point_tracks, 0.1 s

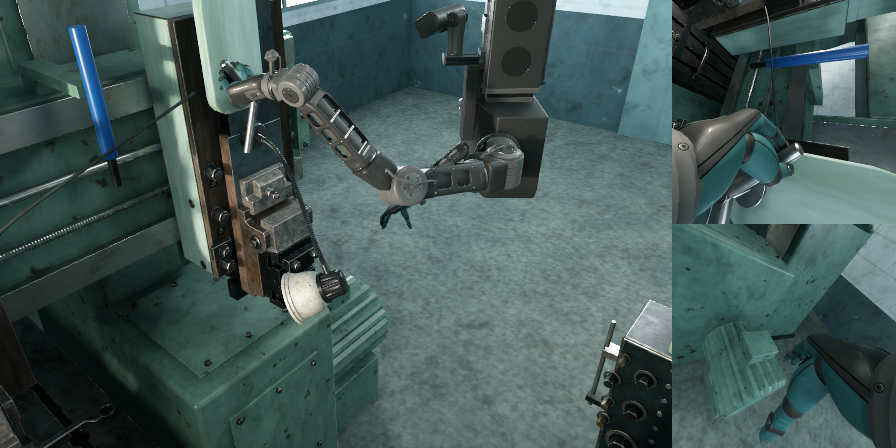R 265 11 2474, 3 86 52, -100 -1 8, 96, tips 15 -12 123, 21 106 124, 4 106 125, -13 107 122. L -258 -376 1376, -46 -66 59, 76 -64 -12, 6, tips 16 -36 123, 23 -56 124, 5 -57 124, -12 -61 121. Base. Camera 2291, -3 -86 -51
0: (396.2, 201.4, 2.413)
1: (409.0, 225.5, 2.470)
2: (382.4, 225.3, 2.479)
3: (0.015, -0.012, 0.123)
4: (0.021, 0.106, 0.124)
5: (0.004, 0.106, 0.125)
6: (-0.013, 0.107, 0.122)
10: (246.7, 94.4, 1.305)
11: (232.5, 64.8, 1.374)
12: (224.8, 71.9, 1.378)
13: (0.016, -0.036, 0.123)
14: (0.023, -0.056, 0.124)
15: (0.005, -0.057, 0.124)
16: (-0.012, -0.061, 0.121)
base: (0.000, 0.000, 0.000)

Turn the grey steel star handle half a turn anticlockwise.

0: (396.4, 201.4, 2.413)
1: (409.2, 225.6, 2.470)
2: (382.5, 225.4, 2.479)
10: (245.6, 104.7, 1.306)
11: (227.8, 73.4, 1.368)
12: (222.4, 79.8, 1.373)
13: (0.020, -0.067, 0.108)
14: (0.020, -0.039, 0.116)
15: (0.005, -0.050, 0.120)
16: (-0.012, -0.054, 0.118)
